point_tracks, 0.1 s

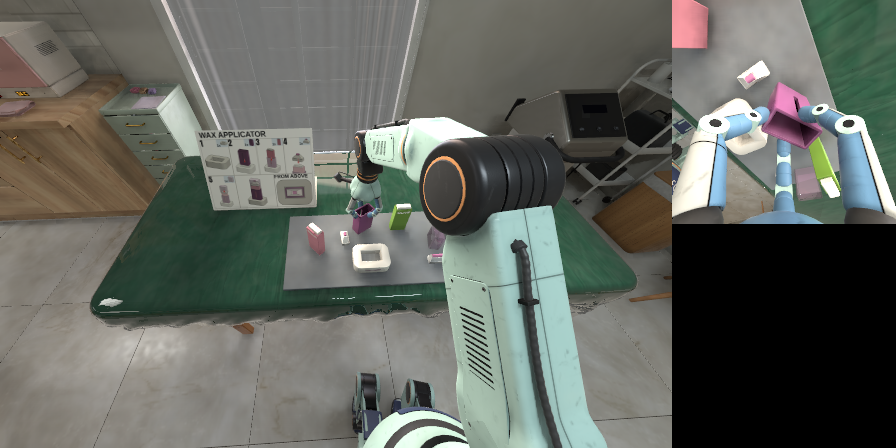R 88 -42 751, 0 60 80, 82 -46 35, 38, tips 0 -27 146, 24 13 146, -23 13 146. Base. Camera 1464, 0 -61 -79
0: (365.1, 183.7, 0.655)
1: (354.5, 214.2, 0.741)
2: (367.9, 206.6, 0.761)
3: (0.000, -0.027, 0.146)
4: (0.024, 0.013, 0.146)
5: (-0.023, 0.013, 0.146)
base: (0.000, 0.000, 0.000)

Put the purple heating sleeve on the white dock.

0: (365.4, 181.4, 0.648)
1: (356.5, 211.6, 0.736)
2: (366.4, 205.6, 0.752)
3: (0.000, -0.012, 0.140)
4: (0.003, 0.003, 0.136)
5: (-0.003, 0.003, 0.136)
